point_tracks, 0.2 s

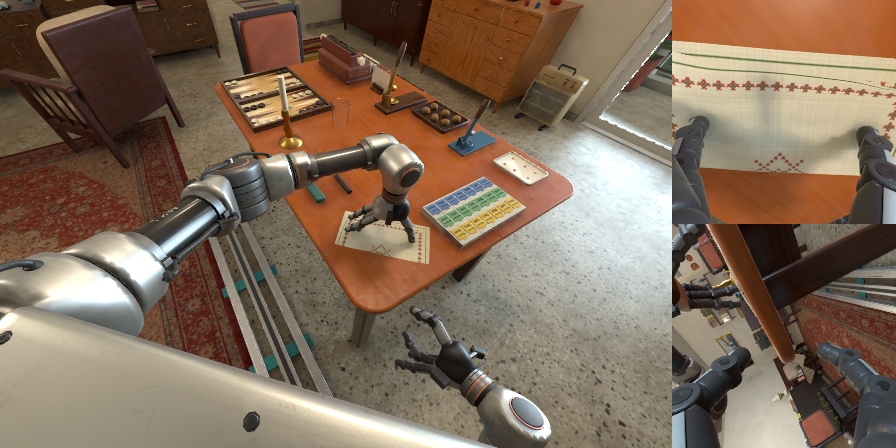R 174 233 609, -53 -43 73, -11 89 44, 59, tips 0 -40 145, 23 102 129, 0 37 146, -23 102 129. L 138 25 749, 0 62 78, 97 20 -16, 126, tips 0 76 145, 23 -102 129, 0 -75 146, -23 -103 129. Base. Head 14 52. Camera 620, 0 -62 -78
0: (456.3, 368.0, 0.522)
1: (415.1, 311.9, 0.591)
2: (406.9, 336.8, 0.627)
3: (0.000, -0.040, 0.145)
4: (0.023, 0.102, 0.129)
5: (0.000, 0.037, 0.146)
6: (-0.023, 0.102, 0.129)
10: (391.0, 202.9, 0.655)
11: (410.2, 237.3, 0.737)
12: (358.5, 226.5, 0.761)
13: (0.000, 0.076, 0.145)
14: (0.023, -0.102, 0.129)
15: (0.000, -0.075, 0.146)
16: (-0.023, -0.103, 0.129)
base: (0.000, 0.000, 0.000)
head: (0.252, 0.903)

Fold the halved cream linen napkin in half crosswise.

0: (456.3, 368.0, 0.522)
1: (415.2, 311.8, 0.591)
2: (406.9, 336.9, 0.627)
3: (0.000, -0.039, 0.145)
5: (0.000, 0.038, 0.146)
10: (391.1, 203.8, 0.654)
11: (410.3, 237.6, 0.738)
12: (358.4, 227.8, 0.759)
13: (0.000, 0.076, 0.144)
15: (0.000, -0.073, 0.147)
16: (-0.023, -0.103, 0.130)
